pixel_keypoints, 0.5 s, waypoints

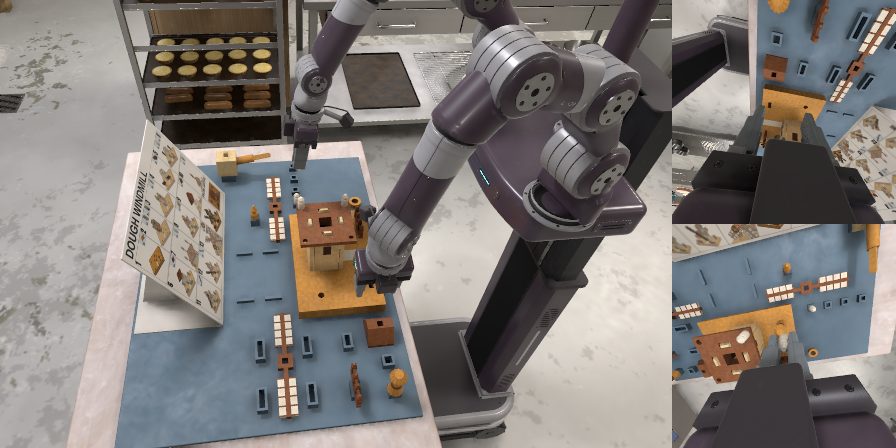R -86 -147 1166, -18 67 72, -13 -74 66, 15. L 75 118 953, -6 49 87, -99 9 -12, 53. Base. Camera 1914, 5 -67 -74

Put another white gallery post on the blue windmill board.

R463331640458393634458382628 L504417627484476607518472606 B500500500
